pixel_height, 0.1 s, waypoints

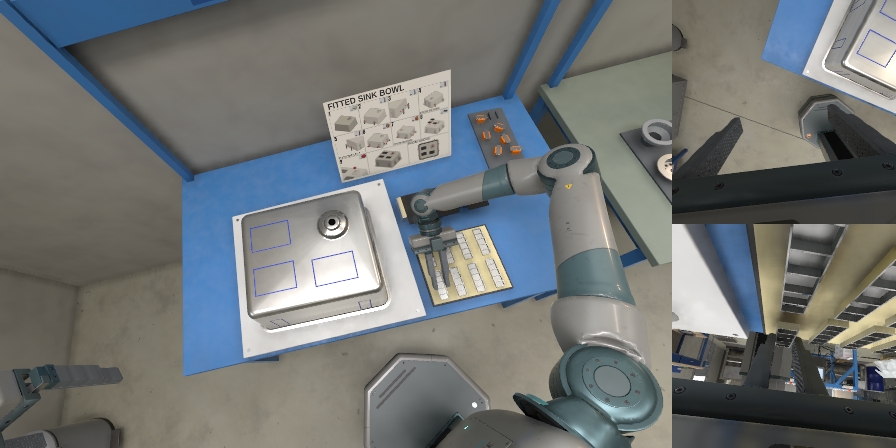R 190 996 212, 16 60 -78, 98 0 21, 25. L -482 509 -72, 0 100 0, 74 0 67, 128. Base. Camera 1018, -12 91 39, 99 13 0

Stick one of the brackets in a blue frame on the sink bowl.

R436286112520494505476 L074408509500500500500 B500500500
